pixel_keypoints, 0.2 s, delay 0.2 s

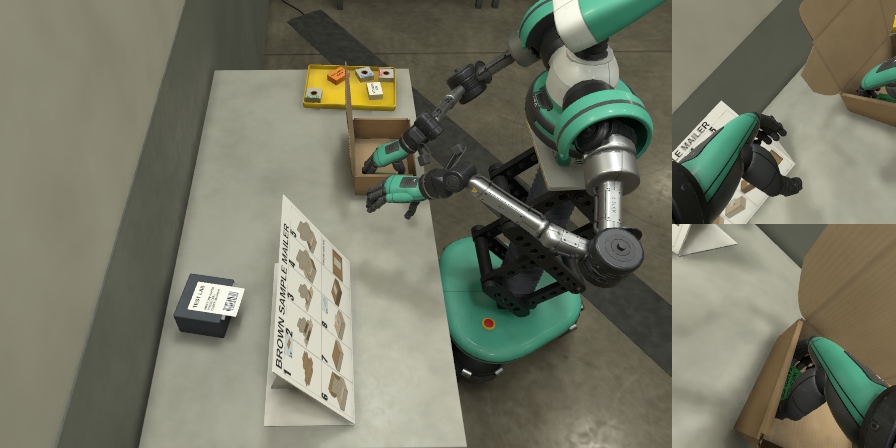R 137 -120 1629, 0 64 77, -100 0 1, 65, tips 15 6 124, 21 87 126, 4 86 126, -13 86 122, -27 85 109. L 133 -39 1368, -18 57 80, 92 39 -7, 69, tips 14 -5 124, 21 -89 125, 4 -89 125, -12 -90 122, -28 -91 108. Base. Camera 1208, 0 -63 -77

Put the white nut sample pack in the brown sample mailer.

R551368474566416475530416475t500493500i500508500m500507500r500508500l500509498 L568426500573486500536462500t500500500i500500500m500500500r500500500l500500500 B500500500
